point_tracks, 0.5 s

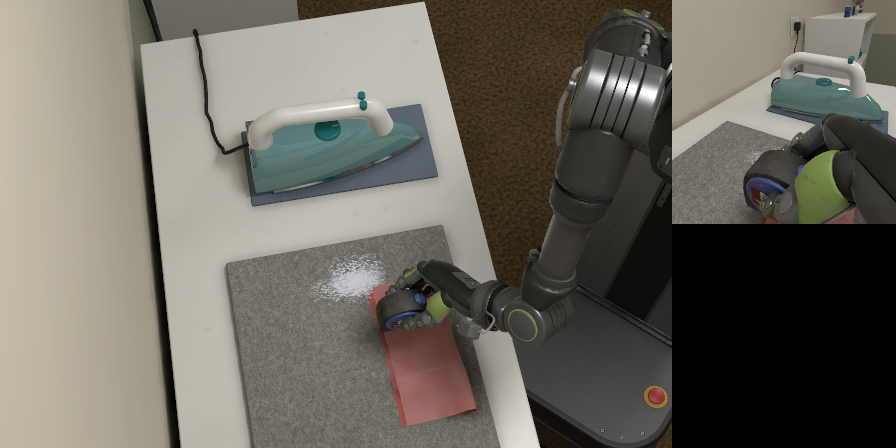R 94 115 1449, -62 52 59, -31 -85 43, 27, tips 16 28 113, 25 73 114, 6 71 114, -11 69 111, -27 67 99. Camera 1459, -3 -45 -89
0: (462.9, 262.9, 1.379)
1: (408.5, 321.2, 1.439)
2: (397.1, 291.0, 1.459)
3: (0.016, 0.028, 0.113)
4: (0.025, 0.073, 0.114)
5: (0.006, 0.071, 0.114)
6: (-0.011, 0.069, 0.111)
7: (-0.027, 0.067, 0.099)

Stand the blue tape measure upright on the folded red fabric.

0: (486.0, 290.5, 1.408)
1: (430.8, 342.8, 1.471)
2: (422.6, 322.5, 1.485)
3: (0.018, 0.048, 0.106)
4: (0.024, 0.066, 0.113)
5: (0.006, 0.062, 0.112)
6: (-0.011, 0.066, 0.110)
7: (-0.028, 0.069, 0.099)
